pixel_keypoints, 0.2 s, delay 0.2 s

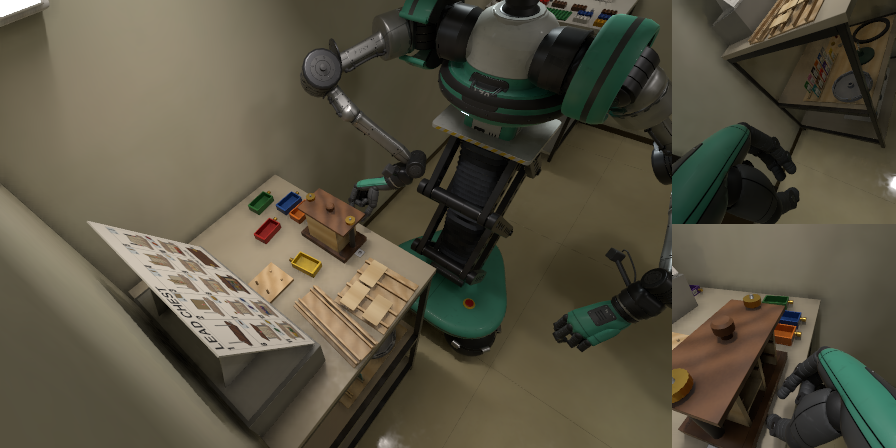R 63 -28 1066, -30 89 35, -75 -45 49, 10, tips 16 29 124, 16 64 125, 6 44 74, -10 40 66, -21 39 59. L 536 253 850, 10 63 77, 98 -20 4, 13, tips 15 -33 124, 24 -61 125, 7 -61 125, -10 -40 66, -21 -39 60. Base. Camera 1672, -9 -62 -78

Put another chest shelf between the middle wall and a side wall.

R545432478538497478524484489t499483500i499517500m500500500r500500500l500500500 L753627500t500500500i501499500m500500500r500500500l500500500 B500500500
